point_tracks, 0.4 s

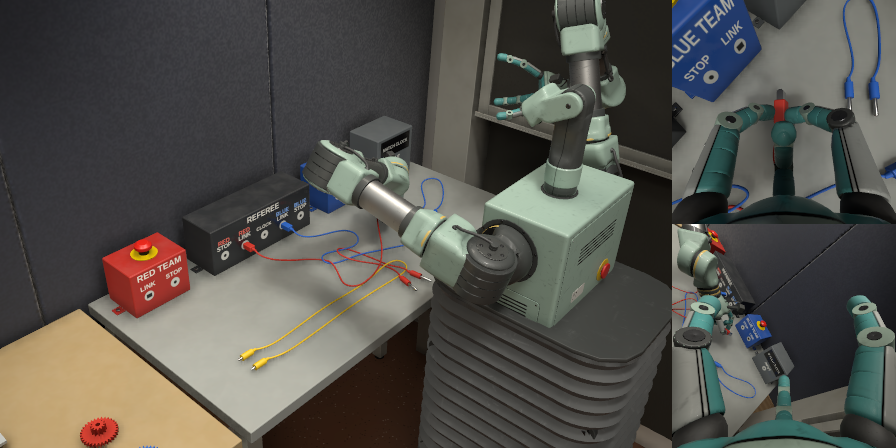R 397 -317 1735, -99 -2 16, 11 -80 59, 142, tips 0 -82 147, 71 41 147, -71 41 147. L 123 -59 1911, -3 21 98, 92 -38 11, 15, tips 0 10 138, 11 -13 146, 18 10 95. Base. Camera 1027, 1 -85 -53
0: (552.1, 90.5, 1.716)
1: (501.2, 114.7, 1.687)
2: (499.7, 68.3, 1.783)
3: (0.000, -0.082, 0.147)
4: (0.071, 0.041, 0.147)
5: (-0.071, 0.041, 0.147)
10: (385.9, 188.9, 1.794)
11: (387.6, 198.0, 1.913)
12: (375.4, 203.1, 1.909)
13: (0.000, 0.010, 0.138)
14: (0.011, -0.013, 0.146)
15: (0.018, 0.010, 0.095)
base: (0.000, 0.000, 0.000)

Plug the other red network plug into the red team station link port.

0: (551.8, 90.5, 1.715)
1: (500.8, 114.7, 1.686)
2: (499.4, 68.3, 1.782)
10: (353.0, 179.2, 1.699)
11: (358.4, 182.5, 1.819)
12: (352.8, 188.6, 1.819)
13: (0.000, 0.002, 0.133)
14: (0.003, -0.002, 0.141)
